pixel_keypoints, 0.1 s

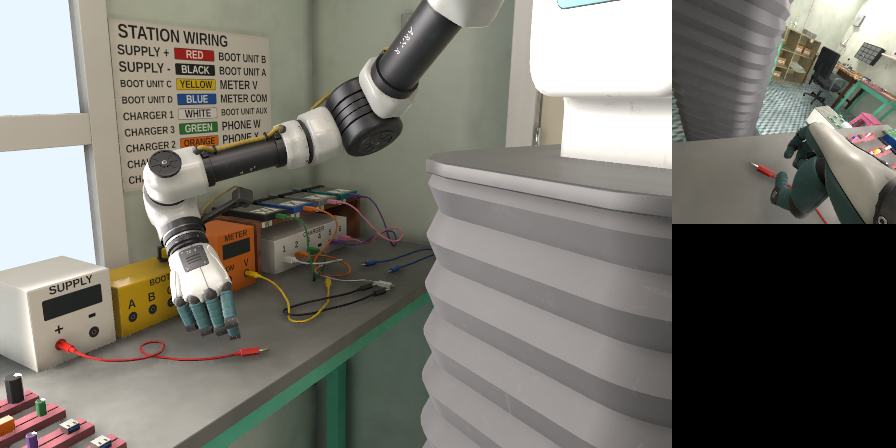R -141 156 775, 29 93 21, 31 12 -94, 11, tips 17 29 106, 17 66 108, 7 44 74, -10 40 66, -21 39 60. Base. Camera 361, 0 -97 -23

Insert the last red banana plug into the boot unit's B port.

R377565510404677509407687509t500500500i500500500m500500500l501500499
